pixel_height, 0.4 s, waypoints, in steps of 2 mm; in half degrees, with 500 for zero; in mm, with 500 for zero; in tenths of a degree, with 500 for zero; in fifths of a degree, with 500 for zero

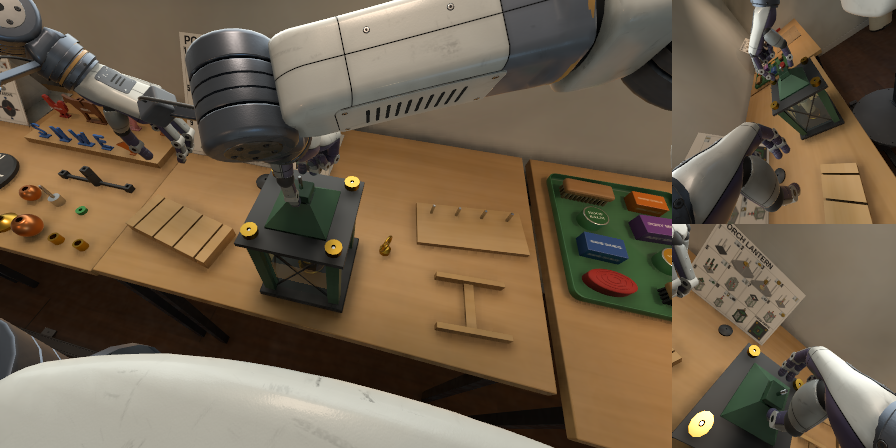R -51 320 298, 3 100 0, 23 0 97, 48, tips 15 15 124, 24 78 125, 6 79 125, -10 40 66, -21 39 59. L -293 341 386, 0 100 0, -100 0 -1, 44, tips 15 -17 124, 24 -77 125, 6 -76 125, -10 -40 66, -21 -39 59. Base. Head 14 55. Camera 1351, 0 82 57, 100 0 0

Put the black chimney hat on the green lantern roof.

R293125565500500500501t500500500i500500500m500500500r500500500l500500500 L130099554500500500499t500500500i500500500m500500500r500500500l500500500 B500500500
